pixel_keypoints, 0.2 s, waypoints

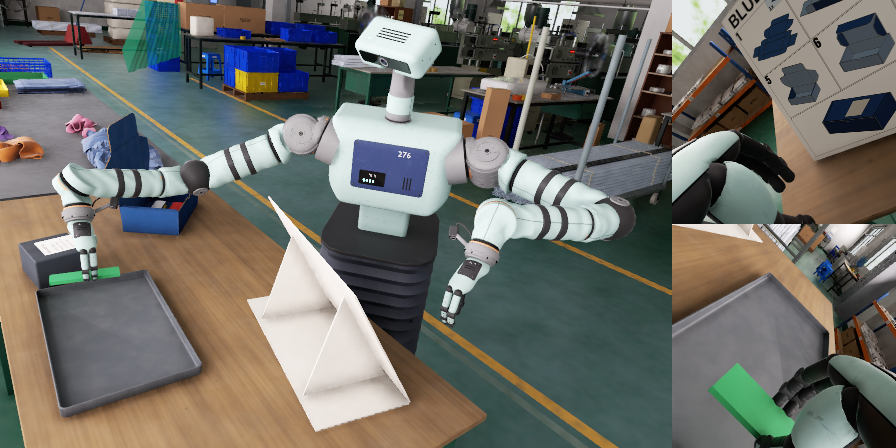R -551 107 1101, -10 91 41, 42 41 -81, 27, tips 13 20 104, 18 59 105, 4 60 105. L 226 176 949, -10 91 40, 57 -28 77, 32, tips 12 -17 104, 18 -61 105, 4 -62 105. Base. Camera 1462, 10 -91 -40

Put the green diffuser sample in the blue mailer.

R256475502263543497261553507t502515496i499490497m500494498 L627552501619626498611641503t500500500i500500500m500500500 B500500500
